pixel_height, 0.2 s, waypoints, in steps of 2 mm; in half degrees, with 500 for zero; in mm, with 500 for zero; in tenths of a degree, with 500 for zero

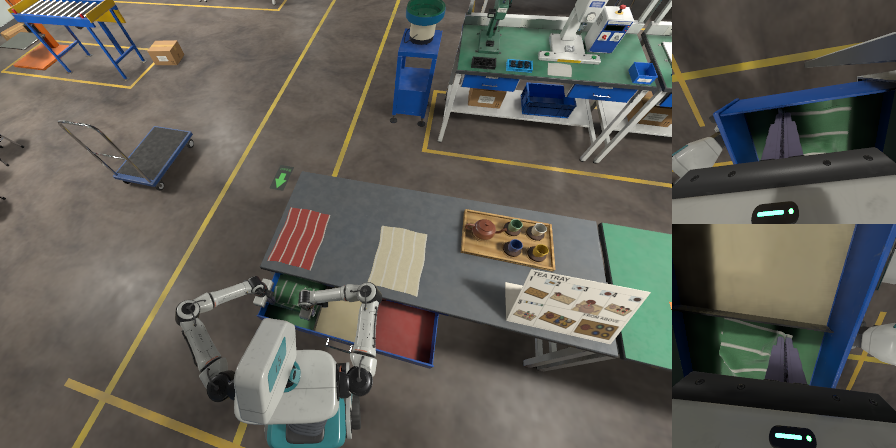R -253 1554 408, -5 100 2, -28 1 -96, 3. L -466 1552 470, 5 100 -1, 28 0 96, 3. Base. Camera 2284, -7 85 52, 100 8 0

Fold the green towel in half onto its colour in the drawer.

R310314360500500500497 L271303362500500500497 B500500500
